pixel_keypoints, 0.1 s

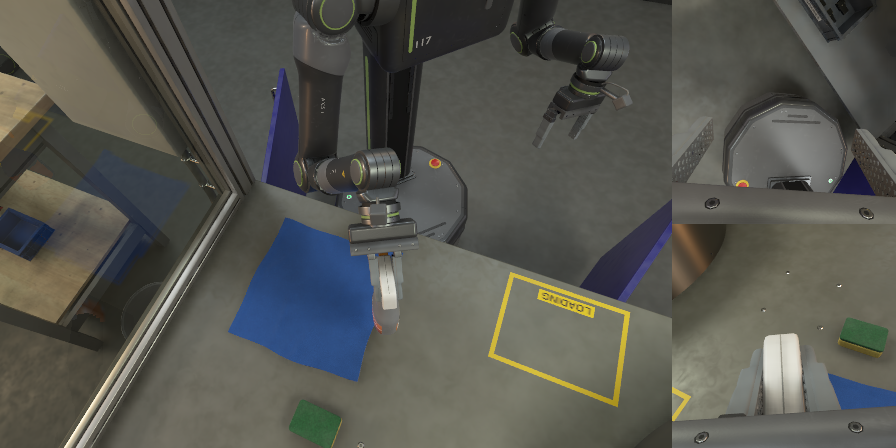R 88 116 707, 11 99 12, -99 11 4, 24. L 533 -209 1006, -9 68 73, -91 25 -34, 110. Camera 1666, -9 -46 -88

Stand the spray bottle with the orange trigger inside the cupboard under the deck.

R552480510572578512562582508 L743302500
